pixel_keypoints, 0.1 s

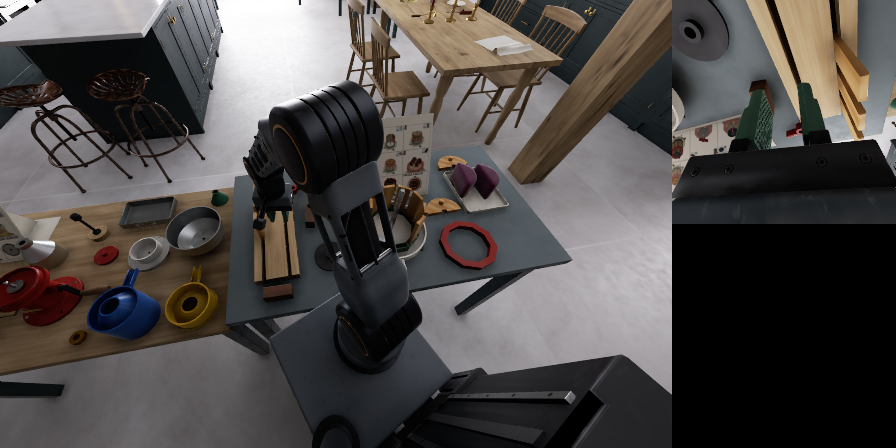R -165 -27 726, 0 57 82, -100 1 -1, 28. Base. Camera 1522, 0 -57 -82

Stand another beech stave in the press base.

R417440524436482522420483518
